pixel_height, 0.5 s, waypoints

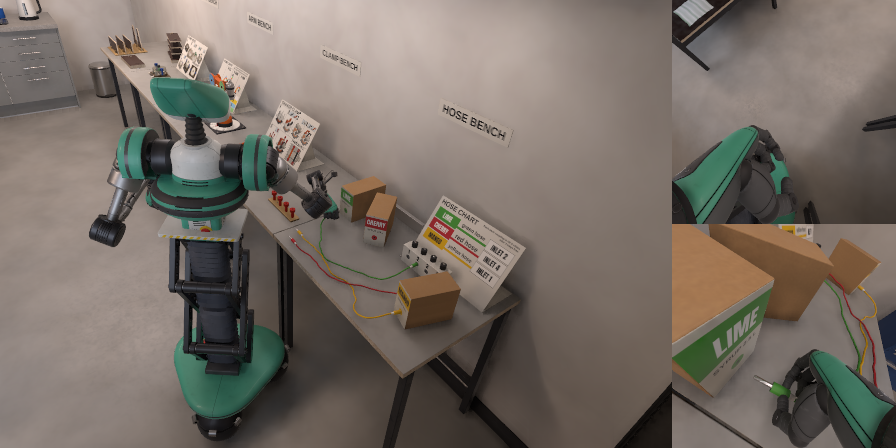R 48 1224 1731, 5 97 25, 63 17 -76, 2, tips 18 34 106, 18 57 108, 7 45 63, -10 42 56, -22 42 51. L -693 1122 1637, 48 78 40, 81 -57 15, 14, tips 17 -27 107, 17 -67 108, 7 -44 74, -10 -40 66, -22 -39 59. Base. Camera 1259, 3 59 81, 100 -6 0

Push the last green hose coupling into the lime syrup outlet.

R331216036500508501498t501515493i504484489m500500500r500501500l500500500 L165202137500500500499i500501500m500500499r500500500l501499499 B500500501
